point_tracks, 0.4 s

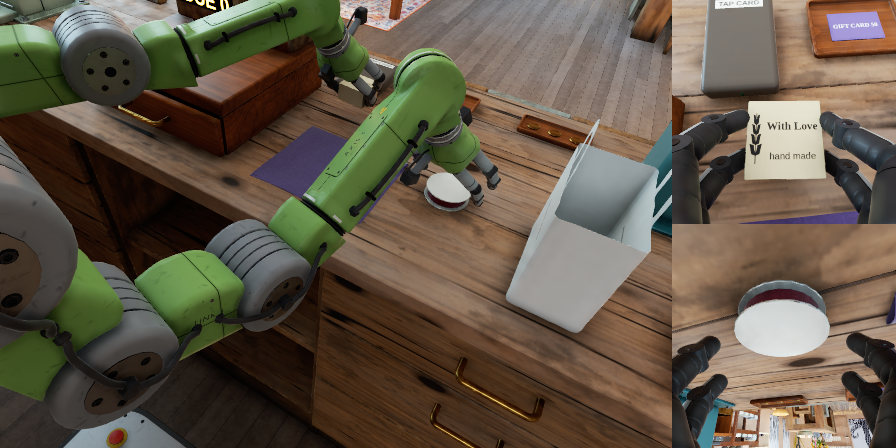R 208 -87 762, 37 32 87, -66 -57 50, 103, tips 18 -59 147, 18 59 147, -18 59 147, -18 -59 147. L 44 -277 895, 31 22 93, 80 47 -38, 54, tips 18 35 146, 18 -35 146, -18 -34 146, -18 36 146. Camera 1414, 7 -70 -71
0: (444.1, 138.4, 0.658)
1: (484.5, 191.4, 0.732)
2: (428.2, 155.0, 0.793)
3: (0.018, -0.059, 0.147)
4: (0.018, 0.059, 0.147)
5: (-0.018, 0.059, 0.147)
6: (-0.018, -0.059, 0.147)
10: (338.7, 52.5, 0.783)
11: (371.7, 93.0, 0.881)
12: (341.9, 80.2, 0.909)
13: (0.018, 0.035, 0.146)
14: (0.018, -0.035, 0.146)
15: (-0.018, -0.034, 0.146)
16: (-0.018, 0.036, 0.146)

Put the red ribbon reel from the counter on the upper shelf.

0: (441.9, 149.4, 0.674)
1: (481.7, 200.1, 0.748)
2: (426.6, 163.7, 0.809)
3: (0.018, -0.060, 0.147)
10: (338.8, 52.4, 0.784)
11: (368.7, 91.7, 0.883)
12: (344.8, 81.5, 0.906)
13: (0.018, 0.025, 0.144)
14: (0.018, -0.019, 0.143)
15: (-0.018, -0.020, 0.143)
16: (-0.018, 0.020, 0.143)
